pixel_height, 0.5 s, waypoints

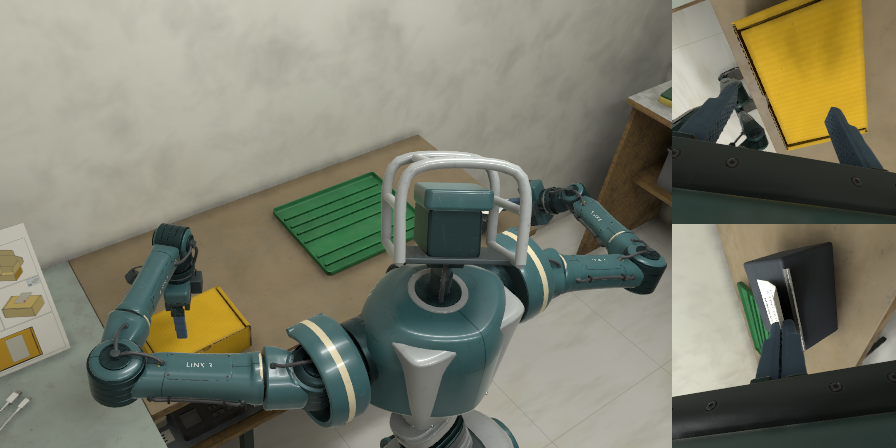R 506 1167 1422, -67 56 50, 45 83 -33, 0. L -261 1112 959, 0 100 0, -8 0 100, 90. Base. Camera 1274, 3 66 75, 100 -5 0

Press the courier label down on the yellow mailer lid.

R514195175500500500500 L183313162 B500500500
